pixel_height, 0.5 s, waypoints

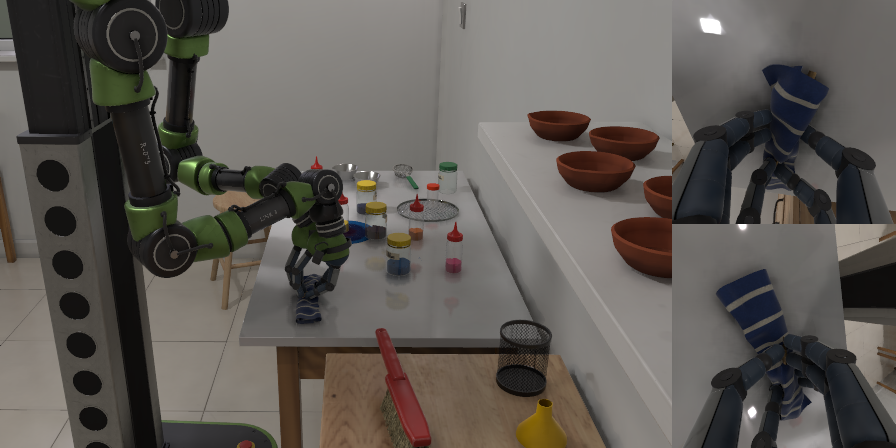R -69 694 1349, -42 91 1, -88 -41 22, 0, tips 0 -8 146, 12 8 147, -12 9 147. L -66 710 1409, -7 98 -18, 100 7 0, 24, tips 0 21 144, 12 -21 146, -12 -21 146. Base. Camera 728, 0 37 93, 100 1 0

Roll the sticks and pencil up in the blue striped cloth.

R305292035501501499500t500507496i500495498m500493497 L309285017500500500499t500501500i500500500m500500500 B500500500
